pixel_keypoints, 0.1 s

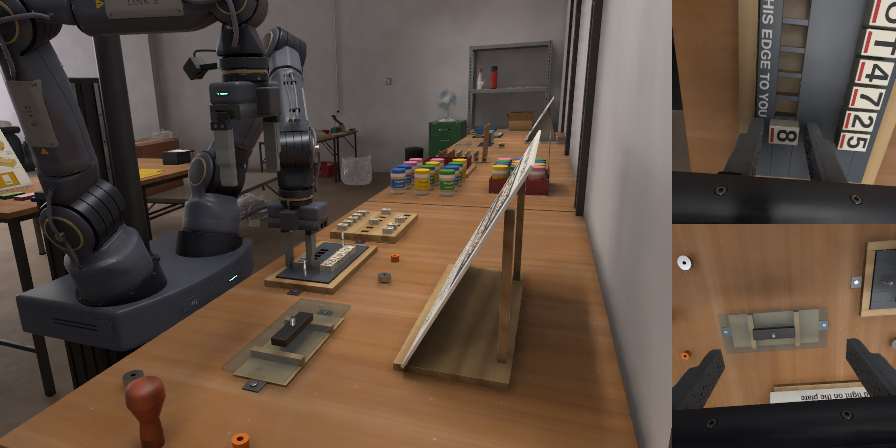R -120 -78 712, 4 96 26, 37 -26 89, 110. L -72 76 1002, 3 96 26, 92 7 -38, 36. Base. Camera 361, -4 -96 -26

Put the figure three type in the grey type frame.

R409288500391429500438408500 L460457496 B500500500
